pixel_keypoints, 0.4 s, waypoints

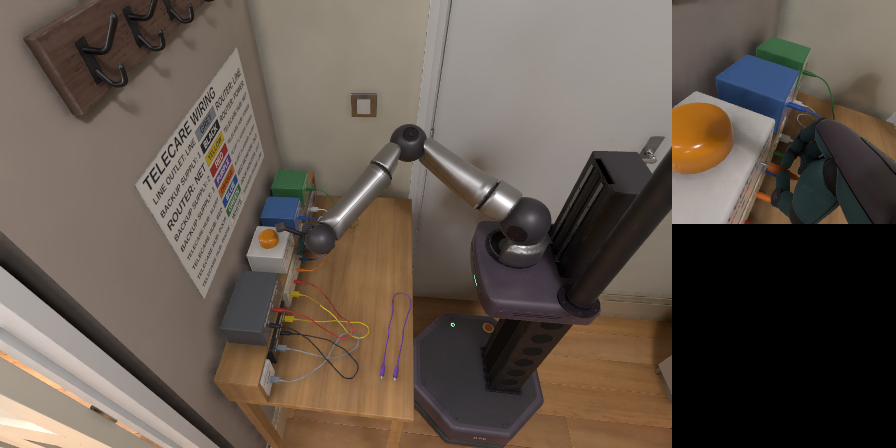R -112 73 1161, -35 59 72, 13 -73 67, 0, tips 17 36 106, 19 55 108, 7 45 63, -10 43 56, -22 42 51. Base. Camera 1845, -6 -68 -73

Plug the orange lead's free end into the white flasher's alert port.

R473500500t503519489i504481486m500500500r500500500l500500500 B500500500
